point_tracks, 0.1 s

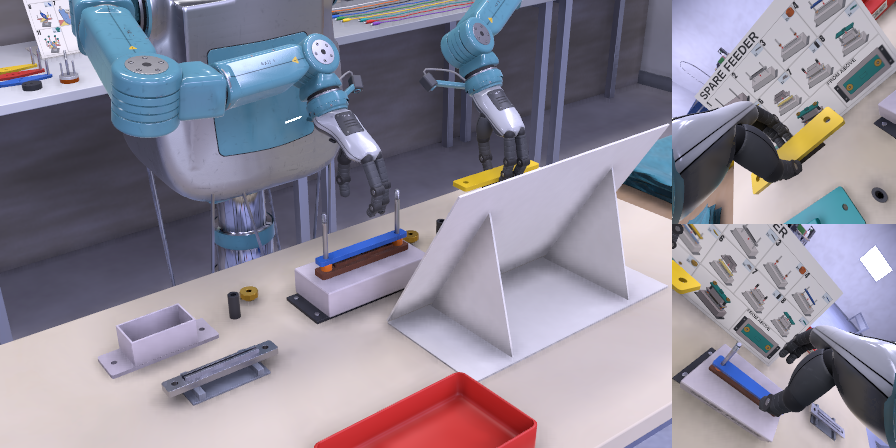R 38 -40 1321, 3 90 44, 56 35 -75, 67, tips 15 6 124, 24 87 125, 6 87 125. L 274 -89 1437, 3 90 44, -56 -35 75, 29, tips 15 -23 124, 24 -67 125, 7 -67 125. Base. Camera 713, -3 -90 -44
0: (358.2, 123.4, 1.268)
1: (343.4, 187.9, 1.354)
2: (376.0, 206.5, 1.288)
3: (0.015, 0.006, 0.124)
4: (0.024, 0.087, 0.125)
5: (0.006, 0.087, 0.125)
10: (501.4, 101.8, 1.384)
11: (487.6, 165.9, 1.455)
12: (508.1, 174.7, 1.418)
13: (0.015, -0.023, 0.124)
14: (0.024, -0.067, 0.125)
15: (0.007, -0.067, 0.125)
base: (0.000, 0.000, 0.000)

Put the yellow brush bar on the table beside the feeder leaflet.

0: (360.0, 153.4, 1.290)
1: (345.5, 215.0, 1.375)
2: (378.1, 234.6, 1.310)
3: (0.016, 0.005, 0.124)
5: (0.006, 0.088, 0.125)
10: (521.8, 114.9, 1.410)
11: (510.5, 178.6, 1.476)
12: (524.9, 184.7, 1.450)
13: (0.016, -0.038, 0.121)
14: (0.023, -0.059, 0.123)
15: (0.006, -0.059, 0.122)
